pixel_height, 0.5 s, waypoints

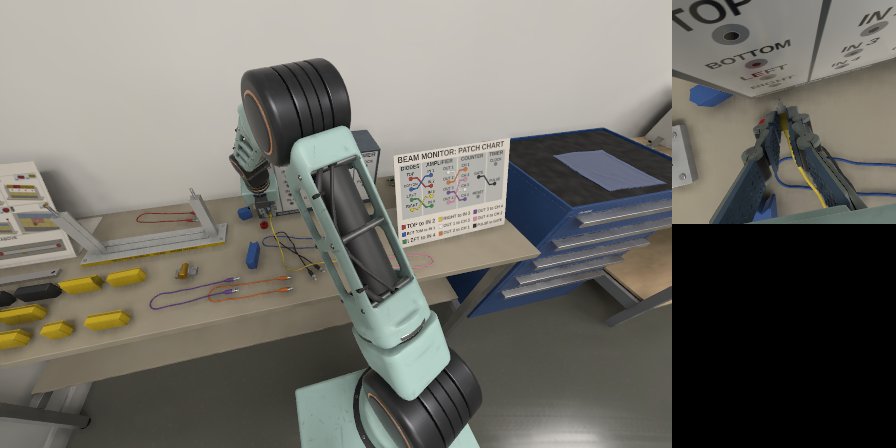R -229 562 606, -8 92 37, 98 0 21, 11. Base. Head -14 46. Camera 636, 0 72 70, 100 0 0

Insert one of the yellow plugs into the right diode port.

R268206074500500500490 E500500
